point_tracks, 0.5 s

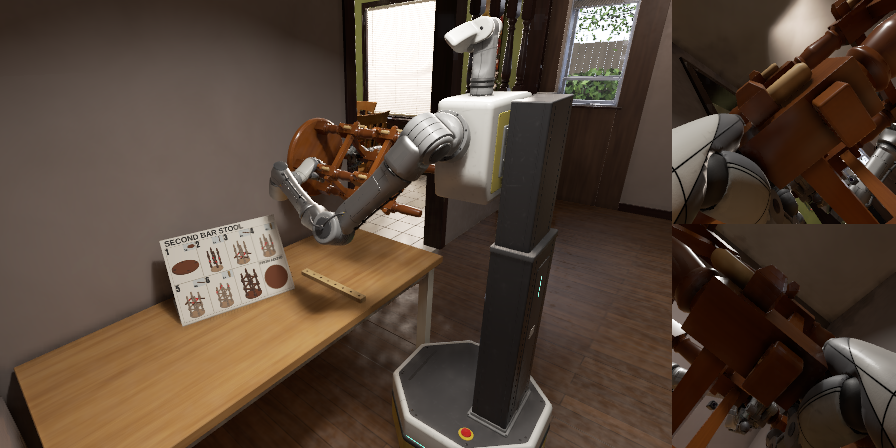R 58 -253 1668, -59 69 -42, -28 -66 -70, 0, tips 17 39 132, 21 39 93, 6 36 80, -9 25 82. L -39 -203 1568, 59 12 80, -32 94 9, 0, tips 16 -34 134, 23 -38 117, 5 -35 81, -9 -25 83. Base. Camera 1411, -4 -92 -39
0: (364.2, 146.9, 1.718)
1: (349.1, 165.8, 1.675)
2: (347.9, 162.2, 1.661)
3: (0.017, 0.039, 0.132)
4: (0.021, 0.039, 0.093)
5: (0.006, 0.036, 0.080)
6: (-0.009, 0.025, 0.082)
10: (306.0, 165.3, 1.472)
11: (324.7, 174.9, 1.569)
12: (326.2, 170.1, 1.567)
13: (0.016, -0.034, 0.134)
14: (0.023, -0.038, 0.117)
15: (0.005, -0.035, 0.081)
16: (-0.009, -0.025, 0.083)
base: (0.000, 0.000, 0.000)

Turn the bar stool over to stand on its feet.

0: (365.3, 141.5, 1.703)
1: (348.0, 160.3, 1.672)
2: (347.3, 157.1, 1.656)
3: (0.020, 0.057, 0.128)
4: (0.020, 0.035, 0.088)
5: (0.007, 0.036, 0.075)
6: (-0.008, 0.022, 0.078)
10: (307.2, 158.6, 1.460)
11: (322.9, 168.8, 1.564)
12: (325.2, 164.3, 1.561)
13: (0.020, -0.059, 0.127)
14: (0.023, -0.034, 0.115)
15: (0.006, -0.034, 0.077)
16: (-0.009, -0.024, 0.080)
